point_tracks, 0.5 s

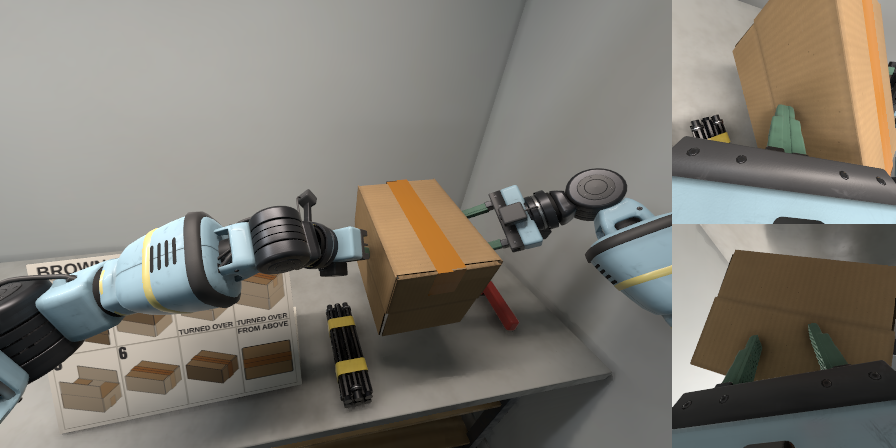R 254 23 530, -80 33 50, 14 91 -38, 60. L 52 56 500, 60 16 78, 80 -20 -57, 0. Base. Head 0 34. Camera 1361, 0 -83 -56
0: (528.2, 213.6, 0.470)
1: (453.2, 216.5, 0.545)
2: (465.9, 252.9, 0.514)
10: (321.8, 246.1, 0.407)
11: (366.2, 251.2, 0.495)
12: (357.3, 252.6, 0.506)
base: (0.000, 0.000, 0.000)
head: (-0.001, 0.599)

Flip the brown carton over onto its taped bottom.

0: (539.6, 217.7, 0.445)
1: (459.3, 206.9, 0.505)
2: (465.9, 247.9, 0.496)
10: (318.4, 232.9, 0.384)
11: (367.2, 241.5, 0.470)
12: (358.0, 243.1, 0.482)
head: (-0.002, 0.600)
